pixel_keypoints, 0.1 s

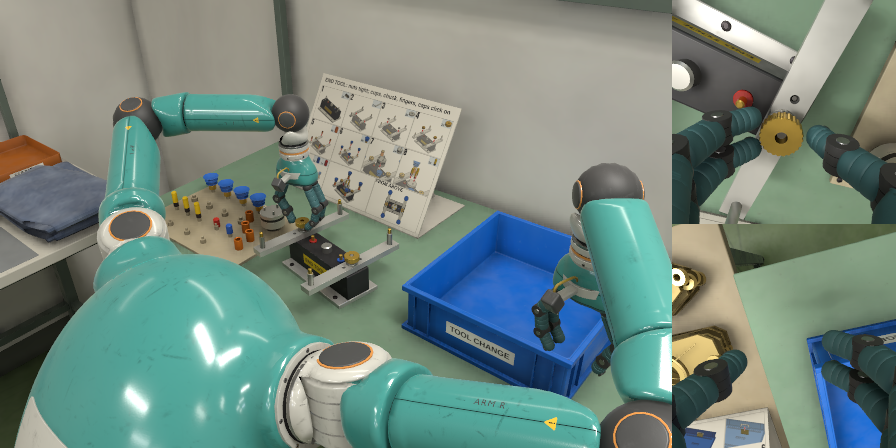R 318 167 835, 5 85 52, -61 -39 69, 51, tips 0 -34 145, 12 34 147, -12 34 147. L -72 -11 1325, 6 85 52, -87 -20 44, 30, tips 0 24 145, 12 -23 147, -12 -23 146. Camera 774, -4 -85 -52

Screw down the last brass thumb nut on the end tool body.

R752577500t500500500i500500500m500500500 L459414500457488499473494501t500496500i500505500m500505500
